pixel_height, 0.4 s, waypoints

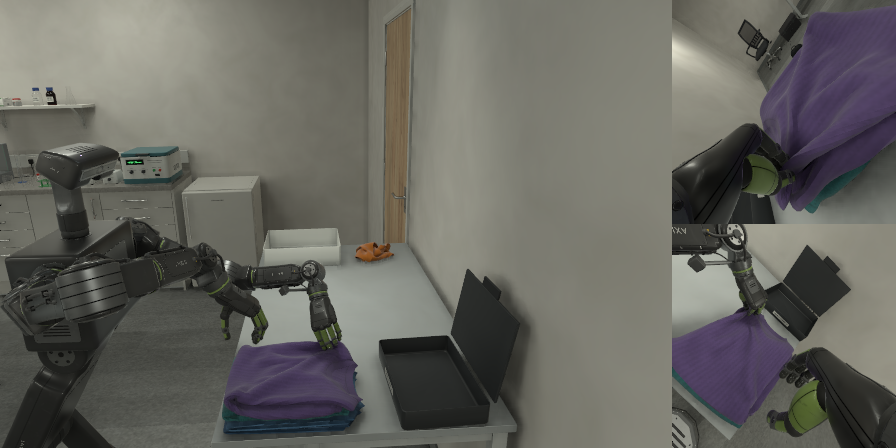R -240 578 977, -14 99 -1, 96 14 24, 48, tips 15 15 125, 21 78 126, 4 78 125, -12 79 122, -27 81 109. L -44 752 1201, 26 97 1, -1 -1 100, 0, tips 15 -37 126, 22 -52 126, 4 -52 127, -13 -47 122, -28 -49 109. Base. Camera 852, -1 30 95, 100 2 0

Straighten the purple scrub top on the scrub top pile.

R240333274500500500499t500500500i500500500m500501500r500500500l500500500 L325344100500500500503t500503498i500490500m500488499r500485501l499484501
